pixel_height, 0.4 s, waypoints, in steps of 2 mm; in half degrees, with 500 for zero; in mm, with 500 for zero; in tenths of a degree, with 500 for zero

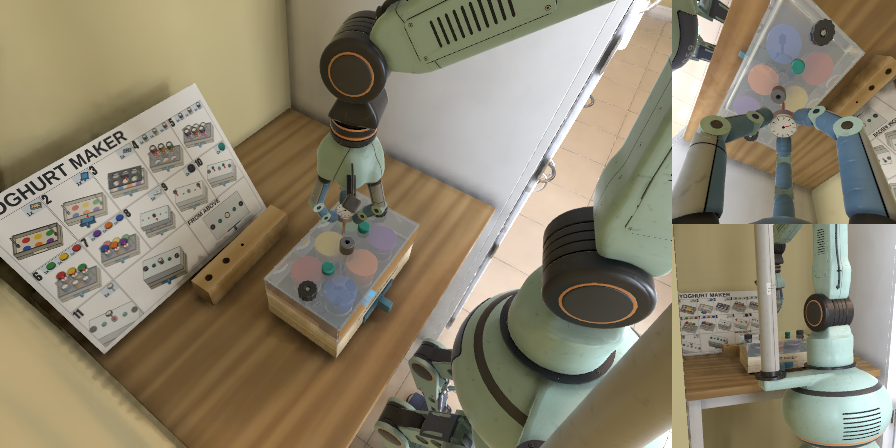R 33 476 414, -1 100 1, -86 -1 51, 27, tips 0 -22 146, 18 10 145, -19 10 145. Base. Camera 1527, 3 78 63, 100 -4 0

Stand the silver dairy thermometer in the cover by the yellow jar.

R349214521500500499485t500507497i489494495m511494495 B500500500
